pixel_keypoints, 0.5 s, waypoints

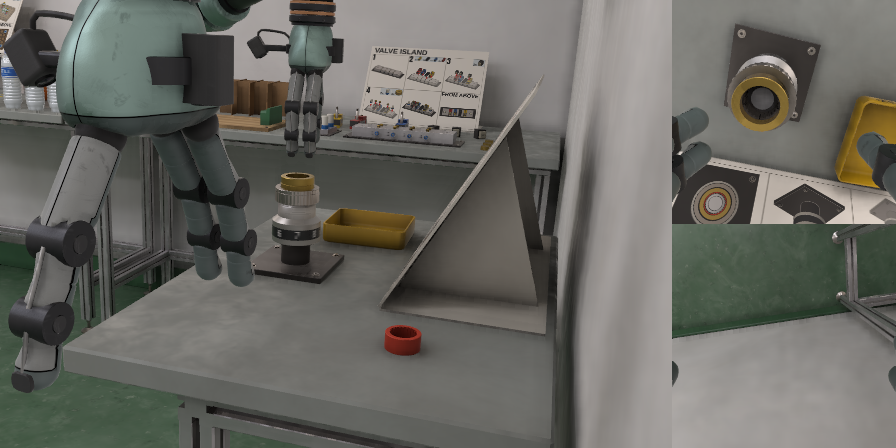R -96 38 364, -5 96 26, 39 -23 89, 126, tips 0 -75 146, 12 74 147, -12 74 147. L -38 -116 956, -5 96 27, 12 -26 96, 90, tips 0 54 146, 12 -53 147, -12 -53 147. Base. Camera 1170, 4 -96 -27

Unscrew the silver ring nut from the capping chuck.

R307251500205691500388551500 L473233492480363494457379491t500502500i500498500m500498500 B500500500
